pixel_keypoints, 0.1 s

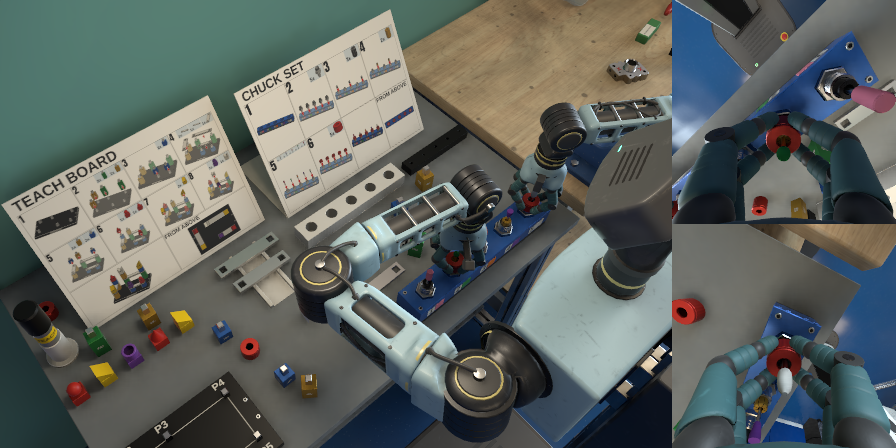R 408 -48 1299, -1 57 82, 90 36 -24, 10, tips 19 -13 130, 19 13 129, -19 13 130, -19 -13 130. L 232 72 1214, 0 58 82, -100 -3 2, 8, tips 19 11 129, 19 -13 130, -19 -15 130, -19 15 130. Base. Camera 1119, 0 -57 -82

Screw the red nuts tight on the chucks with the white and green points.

R708408499689459500696468499t500513494i500480490m500476488r500522489 L627501499612550502622557497t499491496i500519491m500522489r500479489 B500500500
